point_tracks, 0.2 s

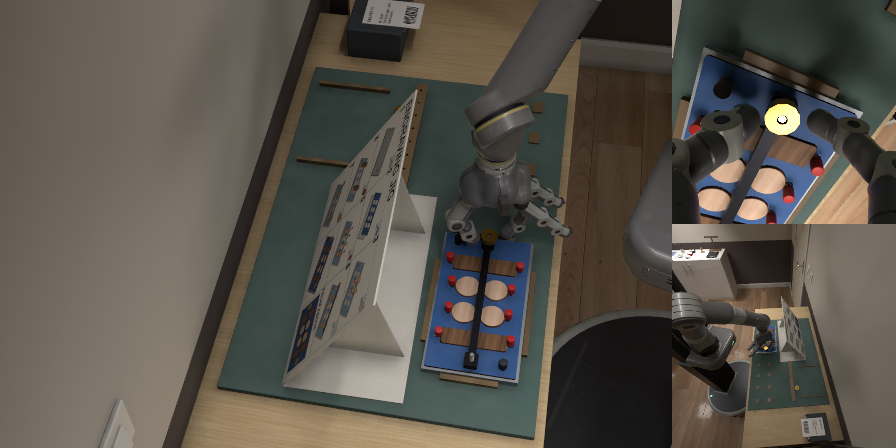R 259 12 1788, 7 62 78, 98 -17 5, 35, tips 0 -30 176, 30 123 159, 0 28 178, -30 119 162. Base. Camera 1487, -4 -62 -78
0: (493.1, 184.1, 1.693)
1: (473.5, 233.0, 1.786)
2: (505.6, 227.6, 1.789)
3: (0.000, -0.030, 0.176)
4: (0.030, 0.123, 0.159)
5: (0.000, 0.028, 0.178)
6: (-0.030, 0.119, 0.162)
base: (0.000, 0.000, 0.000)

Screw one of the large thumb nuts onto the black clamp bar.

0: (493.1, 184.3, 1.693)
1: (473.5, 233.2, 1.786)
2: (505.7, 227.7, 1.789)
4: (0.030, 0.125, 0.157)
6: (-0.030, 0.122, 0.159)
